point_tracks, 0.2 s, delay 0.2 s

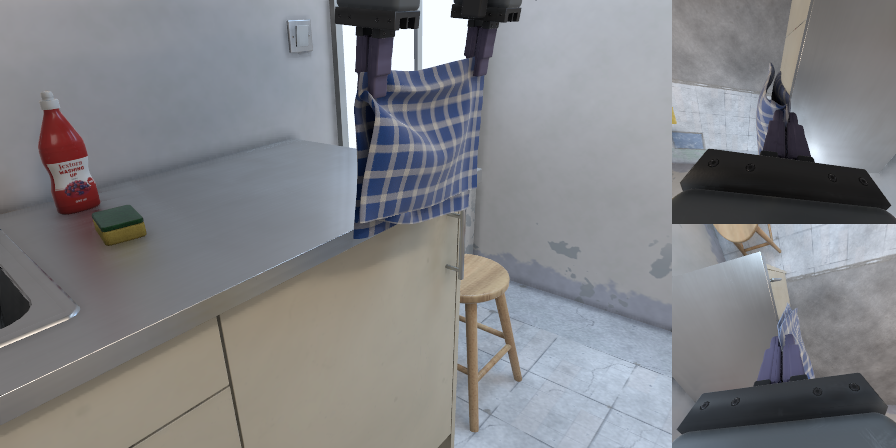R 232 -260 784, -3 88 47, 70 35 -62, 7. L 47 -178 615, -3 89 46, -72 -34 61, 7. Base. Camera 1203, -7 -92 -38
0: (488.4, -14.4, 0.728)
1: (468.0, 65.3, 0.792)
2: (482.3, 67.7, 0.776)
10: (377.4, -17.5, 0.559)
11: (363.2, 84.3, 0.623)
12: (379.0, 87.7, 0.607)
base: (0.000, 0.000, 0.000)

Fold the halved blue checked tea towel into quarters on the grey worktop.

0: (482.1, 23.6, 0.753)
1: (465.6, 98.8, 0.814)
2: (478.9, 101.0, 0.798)
10: (373.7, 31.8, 0.584)
11: (363.5, 126.0, 0.644)
12: (378.0, 129.5, 0.628)
